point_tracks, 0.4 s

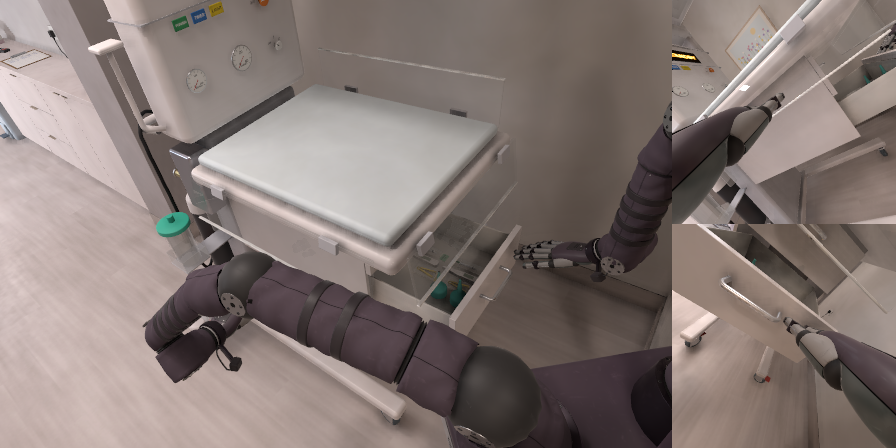R 596 158 1197, 8 72 69, -69 -46 56, 32, tips 61 119 83, 27 160 110, 4 171 117, -18 161 111, -41 136 96. L -184 235 1107, 37 27 89, -31 94 -16, 30, tips 61 -119 83, 27 -157 113, 4 -171 116, -18 -161 111, -41 -134 100. Camera 1628, -13 -75 -65
0: (568.3, 251.8, 1.114)
1: (565.3, 286.8, 1.183)
2: (546.7, 276.6, 1.212)
3: (0.061, 0.119, 0.083)
4: (0.027, 0.160, 0.110)
5: (0.004, 0.171, 0.117)
6: (-0.018, 0.161, 0.111)
7: (-0.041, 0.136, 0.096)
10: (233.9, 312.8, 1.001)
11: (257.9, 327.2, 1.103)
12: (264.6, 307.5, 1.112)
13: (0.061, -0.119, 0.083)
14: (0.027, -0.157, 0.113)
15: (0.004, -0.171, 0.116)
16: (-0.018, -0.161, 0.111)
17: (-0.041, -0.134, 0.100)

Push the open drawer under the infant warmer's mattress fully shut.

0: (548.2, 247.8, 1.145)
1: (543.3, 281.0, 1.219)
2: (525.9, 270.4, 1.245)
4: (0.027, 0.159, 0.111)
5: (0.004, 0.172, 0.115)
10: (244.6, 328.5, 1.049)
11: (269.5, 333.3, 1.157)
12: (274.2, 314.4, 1.158)
13: (0.061, -0.118, 0.083)
14: (0.027, -0.160, 0.110)
15: (0.004, -0.170, 0.117)
17: (-0.041, -0.136, 0.096)
